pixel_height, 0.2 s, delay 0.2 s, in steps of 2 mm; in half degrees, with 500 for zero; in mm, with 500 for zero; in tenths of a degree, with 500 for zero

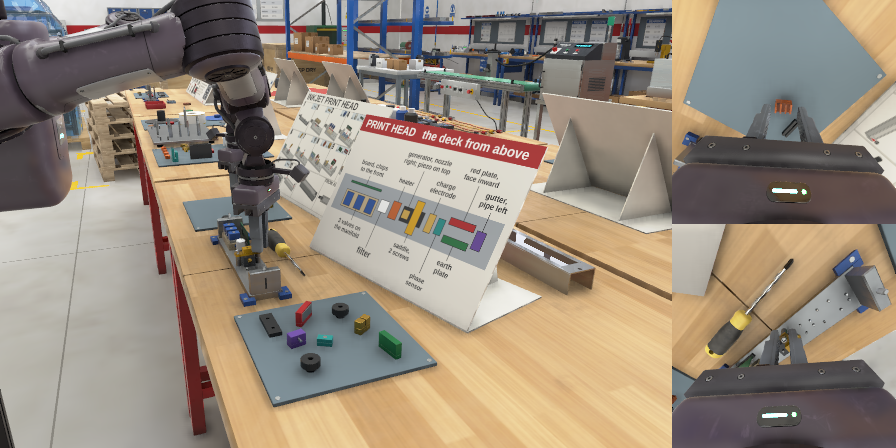R -144 377 940, 0 100 0, -26 0 -97, 13. L -231 384 1283, 0 100 0, 59 0 81, 38. Base. Camera 1329, 0 34 94, 100 0 0

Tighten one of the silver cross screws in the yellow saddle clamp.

R258236482 L243194472500500500500 B500500500
